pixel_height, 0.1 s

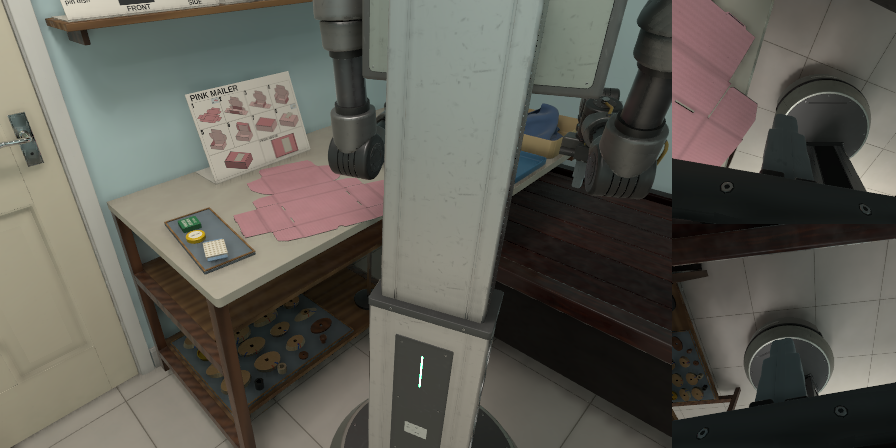R 612 541 1074, 0 100 0, 77 0 -64, 0. L 198 566 1188, 0 100 0, 77 0 -63, 0. Base. Camera 676, -2 52 86, 100 3 0

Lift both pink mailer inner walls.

R576181135500500500500 L410176110500500500501 B509500540
